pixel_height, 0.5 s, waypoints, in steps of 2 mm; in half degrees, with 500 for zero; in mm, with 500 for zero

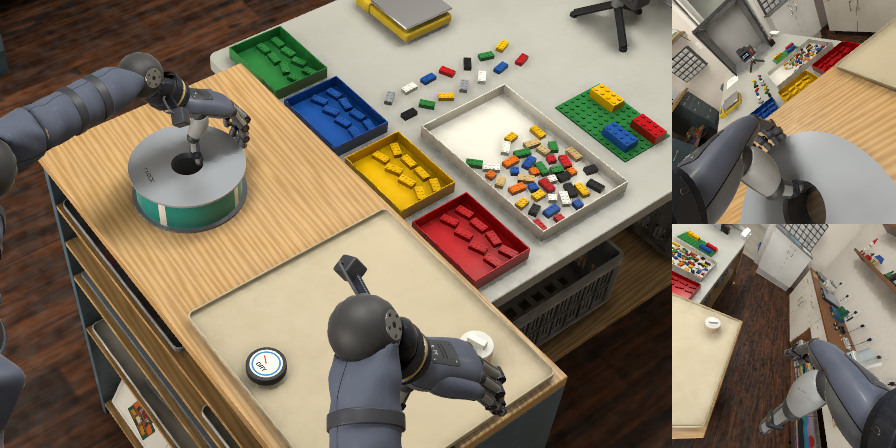R 145 1052 683, 0 100 0, 95 0 30, 96, tips 15 -12 123, 21 106 124, 4 106 125, -13 107 122, -28 104 102. L -166 1288 1339, 9 100 -5, -86 5 -52, 65, tips 16 -6 124, 20 -87 125, 5 -86 125, -13 -85 122, -27 -83 109. Camera 2218, 2 74 67, 100 -3 0

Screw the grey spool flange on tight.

R438400583 L221149465500503500486t500475497i501513500m500507499r501503500l500500500
